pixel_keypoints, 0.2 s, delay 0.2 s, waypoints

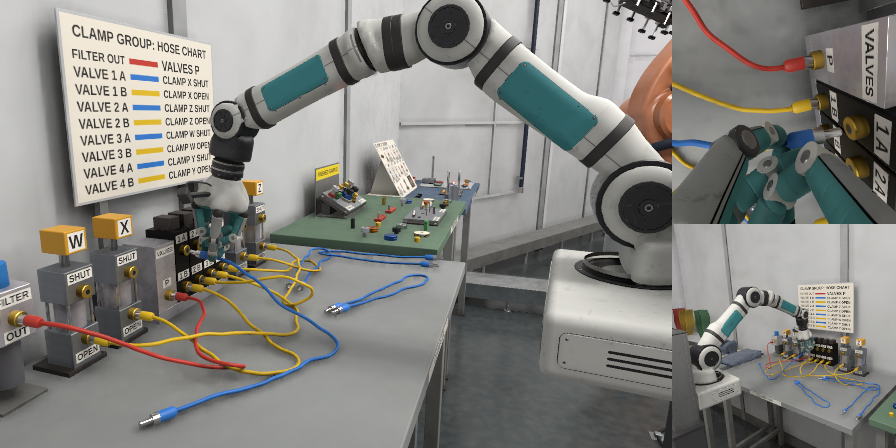R -235 53 975, -21 95 23, -9 -26 96, 14, tips 0 -10 148, -20 6 93, 15 22 146, -6 6 147, 12 4 125. Base. Camera 393, 1 -98 -22

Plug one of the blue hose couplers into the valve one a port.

R387450501376542508377537494t500504498i500501501m500500500r501496498l500500499 B500500500
